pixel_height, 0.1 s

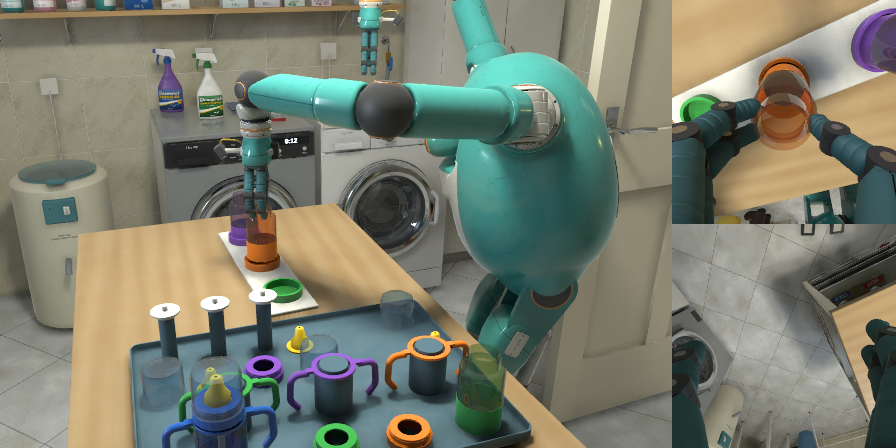R 88 242 1733, 0 100 0, -7 0 -100, 126, tips 0 -75 146, 12 74 147, -12 74 147. L -152 446 1204, 1 100 -1, 7 1 100, 37, tips 0 28 145, 12 -26 146, -12 -27 147. Base. Camera 580, 0 37 93, 100 0 0

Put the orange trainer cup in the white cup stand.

L260208130500500500485t500489497i500508498m500510498 B500500500
